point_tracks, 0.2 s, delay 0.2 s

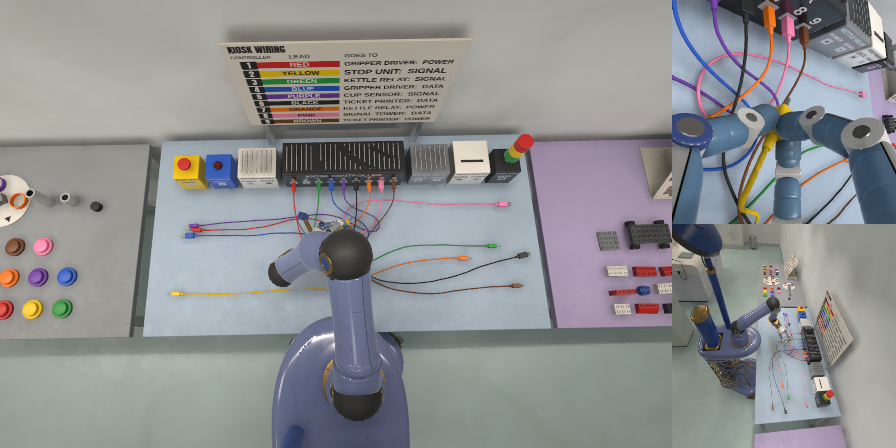R 21 2 1170, 61 -47 63, 79 32 -53, 3, tips 0 -12 144, 3 1 140, -9 9 145. Base. Camera 1264, 0 -26 -97
0: (315.6, 244.7, 1.094)
1: (339.2, 222.6, 1.176)
2: (345.4, 225.1, 1.164)
3: (0.000, -0.012, 0.144)
4: (0.003, 0.001, 0.140)
5: (-0.009, 0.009, 0.145)
base: (0.000, 0.000, 0.000)

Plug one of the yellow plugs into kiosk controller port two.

0: (306.5, 238.4, 1.137)
1: (316.4, 210.1, 1.221)
2: (322.7, 209.6, 1.212)
3: (0.000, 0.003, 0.135)
4: (-0.008, -0.005, 0.132)
5: (0.010, -0.006, 0.130)
